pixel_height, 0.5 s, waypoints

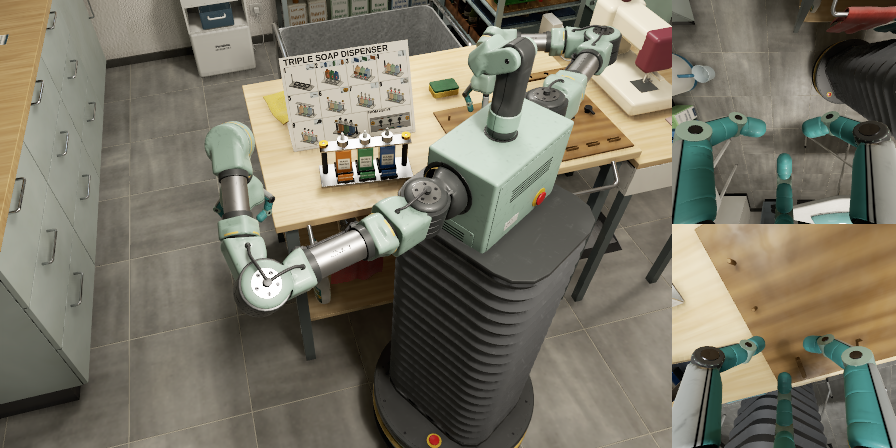R 409 1103 1467, -1 100 0, 81 0 -59, 51, tips 0 -33 147, 29 16 146, -28 17 147. L -229 916 831, 0 100 0, 73 0 69, 44, tips 0 30 132, 26 -15 133, -26 -15 133. Base. Camera 1231, -3 74 67, 100 4 0

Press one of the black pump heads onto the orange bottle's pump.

R518109092501416499501t500500500i501500500m499501500 L249227315500500500499t500500500i500500500m500500500 B500500500
